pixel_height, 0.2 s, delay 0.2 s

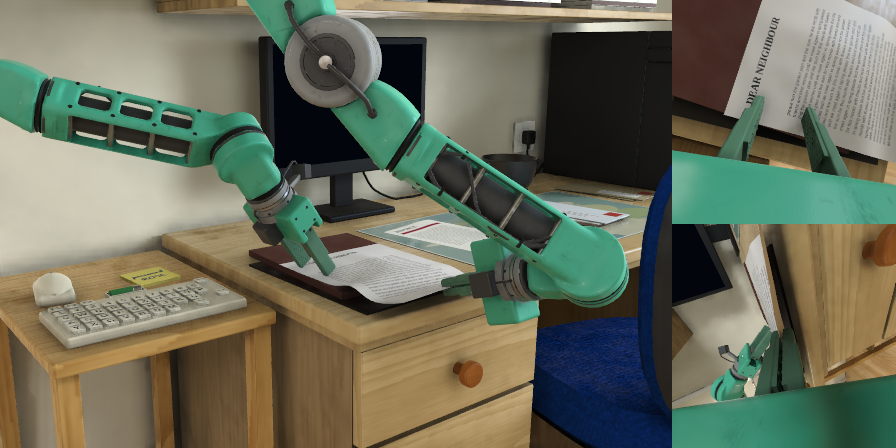R 153 335 1005, -58 35 74, 21 94 -27, 1. L -31 336 1112, 43 82 39, 67 0 -74, 50. Base. Camera 360, 0 23 97, 100 0 0

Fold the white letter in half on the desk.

R442265054479500484499 L314267020499500501501 B500500500
